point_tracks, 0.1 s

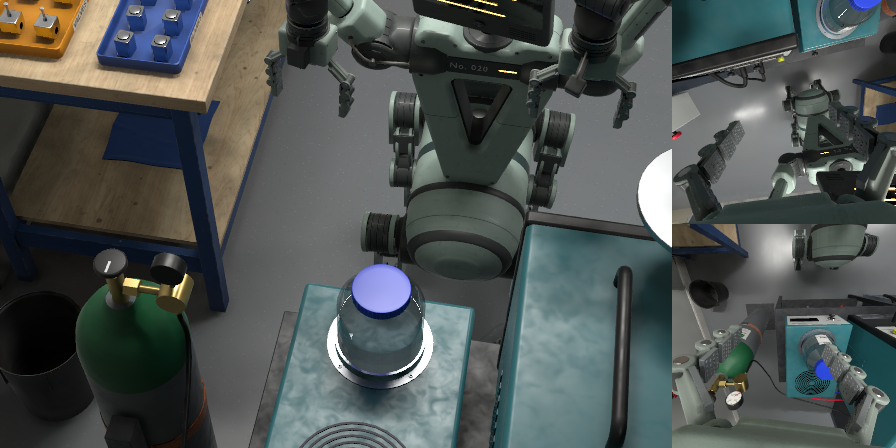R -43 -205 1847, 1 63 77, 91 32 -27, 112. L 372 -164 1712, 2 61 79, -98 -14 13, 116. Camera 2500, -2 -61 -79
0: (307.6, 46.5, 1.754)
1: (274.4, 89.4, 1.864)
2: (345.3, 112.0, 1.829)
10: (586.7, 61.4, 1.617)
11: (530.1, 111.7, 1.721)
12: (618.3, 123.0, 1.703)

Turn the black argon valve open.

0: (300.8, 49.6, 1.751)
1: (272.0, 90.7, 1.865)
2: (334.3, 119.4, 1.819)
10: (586.6, 61.3, 1.617)
11: (530.0, 111.6, 1.721)
12: (618.2, 122.8, 1.703)
